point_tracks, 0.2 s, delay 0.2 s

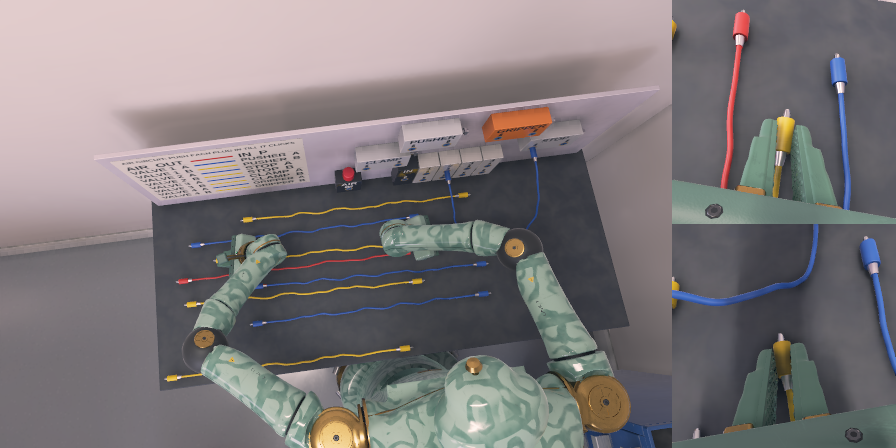R 293 38 1305, 69 1 73, 23 94 -23, 13. L -313 100 1294, -70 15 69, 2 -97 23, 13. Base. Camera 1305, 0 -23 -97
0: (415.7, 236.9, 1.218)
1: (438.2, 230.9, 1.309)
2: (441.5, 242.0, 1.302)
10: (246.8, 254.8, 1.210)
11: (222.3, 253.3, 1.297)
12: (221.4, 265.2, 1.290)
base: (0.000, 0.000, 0.000)

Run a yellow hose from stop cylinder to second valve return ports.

0: (424.1, 235.7, 1.171)
1: (445.3, 227.6, 1.263)
2: (448.4, 234.4, 1.259)
10: (263.0, 250.8, 1.148)
11: (238.8, 245.9, 1.240)
12: (237.4, 253.3, 1.236)
